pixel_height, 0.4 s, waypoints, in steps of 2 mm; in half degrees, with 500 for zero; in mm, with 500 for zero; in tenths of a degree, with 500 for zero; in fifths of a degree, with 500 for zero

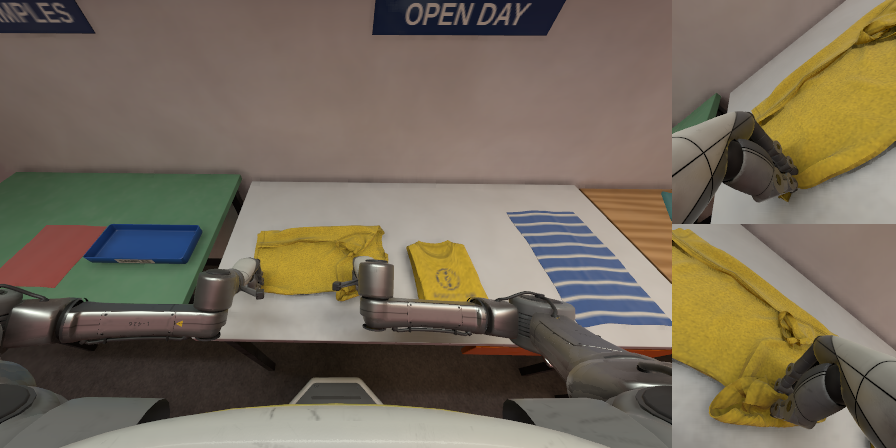R 70 675 317, -1 99 -10, 0 10 99, 0, tips 17 40 135, 25 55 136, 7 54 137, -12 51 131. L -247 683 323, 0 100 0, 0 0 -100, 0, tips 17 -42 136, 25 -54 136, 6 -54 136, -11 -52 132. Base. Head 0 50. Camera 1521, 0 77 64, 100 0 0

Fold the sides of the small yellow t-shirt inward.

R358283424t503525490i496486494m499491495r500500500 L257283419500500500500t503476490i497513495m500507497r500500500 B500500500
